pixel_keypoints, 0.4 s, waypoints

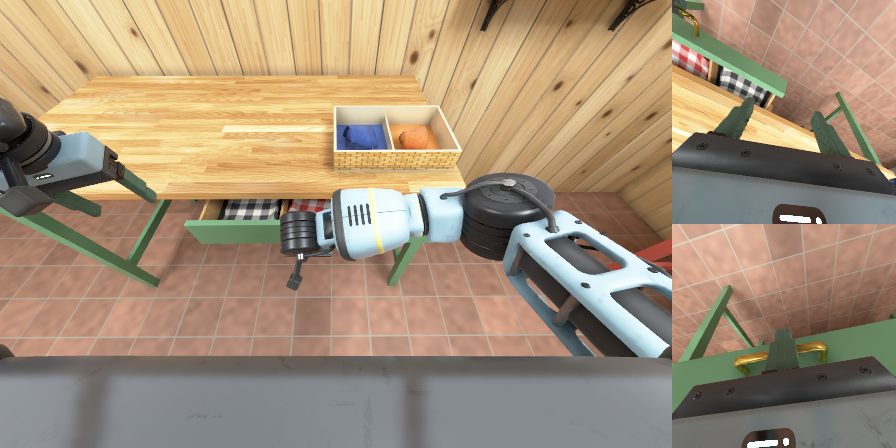R -65 75 602, 0 27 96, -100 0 0, 0. L -367 -38 382, -1 39 92, -95 27 -13, 80. Base. Head 0 55. Camera 1246, 0 -57 -82

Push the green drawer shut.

R469513536480523533470523533 L199394501 B500500500
